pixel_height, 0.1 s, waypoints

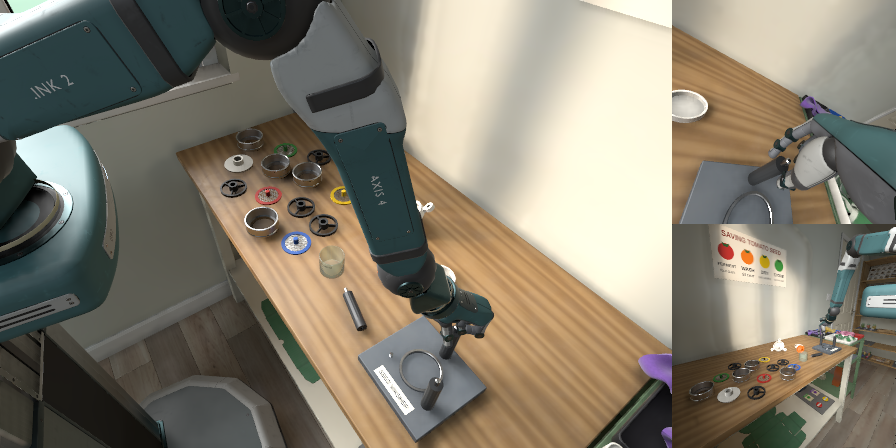R 206 616 332, 0 100 0, 100 0 2, 3, tips 0 34 124, 30 59 126, 7 45 70. Camera 718, 0 72 69, 100 0 0

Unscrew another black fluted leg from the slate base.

R454332102500500500510t510492500i490507500m500500499
